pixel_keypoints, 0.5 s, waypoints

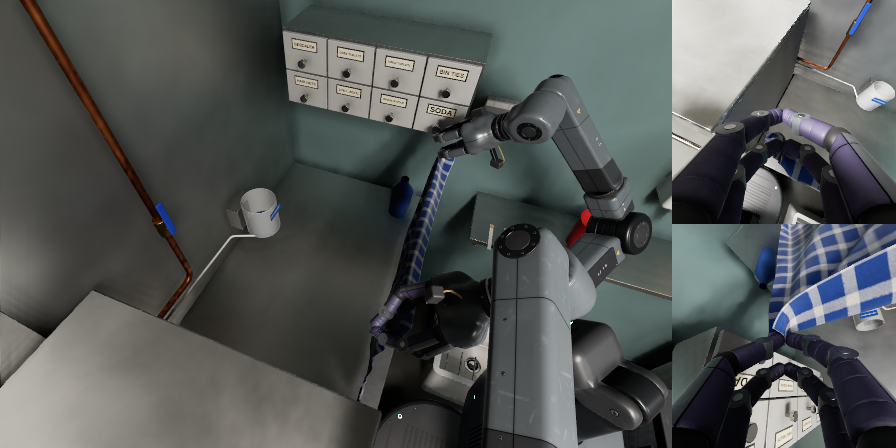R 294 -223 930, -42 -4 91, -79 50 -34, 0, tips 22 -7 177, 22 12 177, -22 6 178, -22 -6 178. L 91 180 595, -71 39 58, -1 -83 55, 0, tips 23 5 177, 22 -8 178, -22 -10 177, -22 9 177. Camera 1078, 1 -64 -77

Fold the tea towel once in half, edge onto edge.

R647372505615382505610388505t500513494i500479491m500479490r500521490 L623640507559655506561673506t500474485i500539476m500535480r500464479
